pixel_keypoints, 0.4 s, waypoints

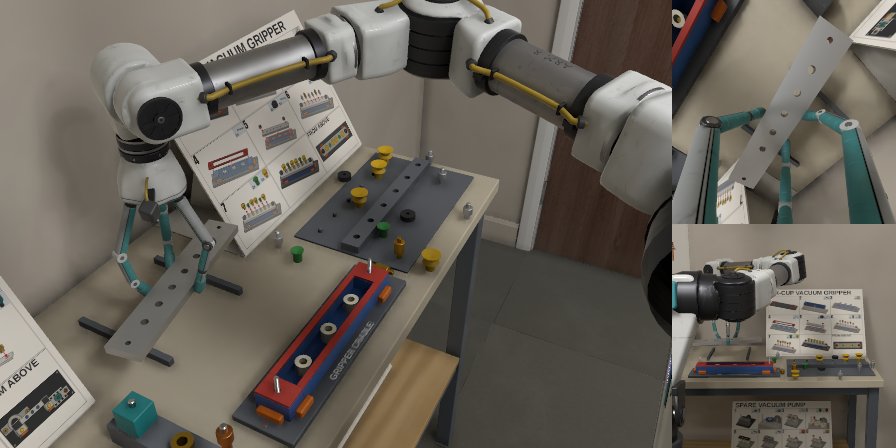R -228 75 899, 1 80 60, -95 -18 25, 57, tips 0 -38 203, 27 20 203, -27 19 203. Base. Camera 659, -2 -81 -59

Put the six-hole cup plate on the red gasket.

R449488440475608442435588447t500517497i498489499m503488499 B500500500
